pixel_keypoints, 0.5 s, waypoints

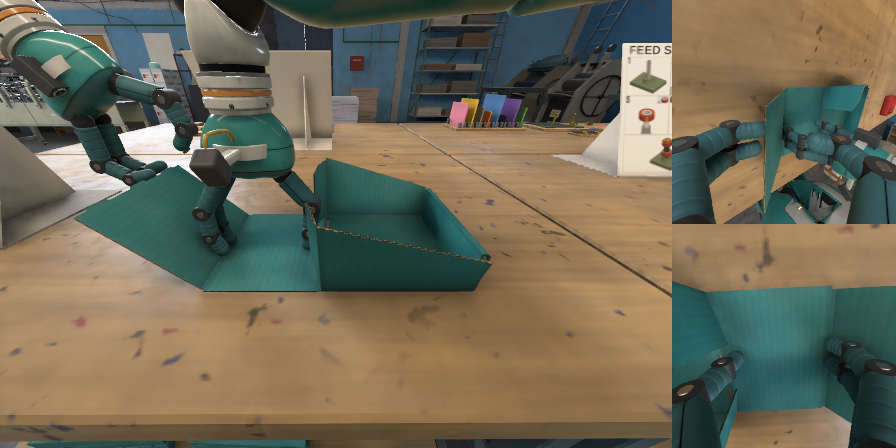R -89 19 286, -1 85 53, -100 -1 -1, 88, tips 0 -53 146, 12 52 147, -12 52 147. L -212 -78 293, 58 68 44, 81 -50 -31, 41, tips 0 31 130, 12 -25 128, -12 -30 131. Base. Head 0 32. Camera 1066, 0 -85 -53

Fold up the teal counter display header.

R412391525476531516387532520t500498500i500508500m500508499 L249355618347454611318485599t500500500i500494505m500500500 B500500500
